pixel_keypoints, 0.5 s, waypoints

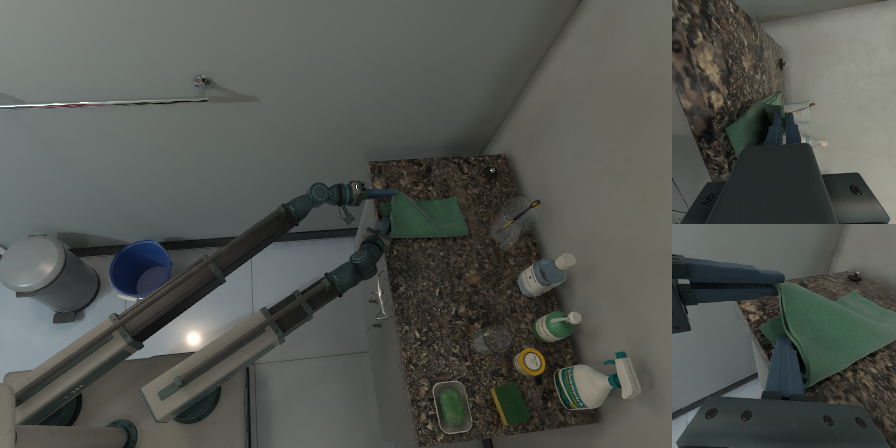R 163 -14 1346, 37 -53 77, 89 42 -14, 0. L 172 -94 1319, 96 -4 29, 24 -46 -86, 4. Camera 2075, 7 -44 -90

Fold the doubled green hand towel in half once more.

R539524501546489501554495500 L516457506552456513551459507
